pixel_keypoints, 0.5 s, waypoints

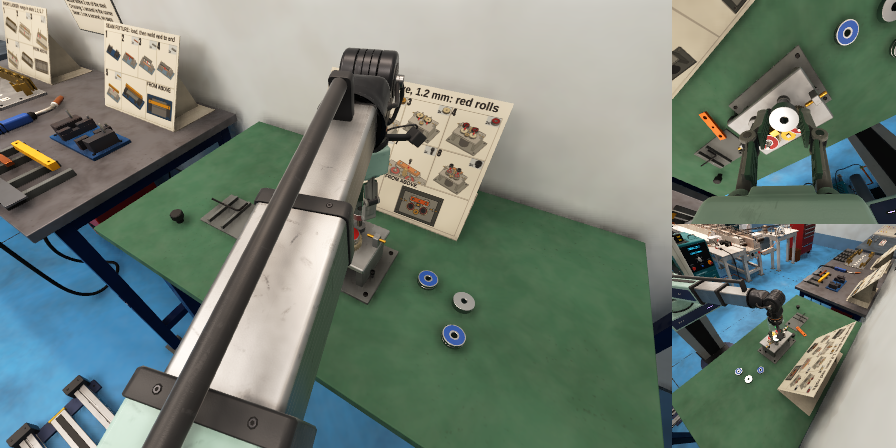R 50 -38 577, 2 69 72, 39 66 -65, 39. Base. Camera 546, -2 -69 -72

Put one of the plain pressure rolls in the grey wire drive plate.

R527402532520469521530492533
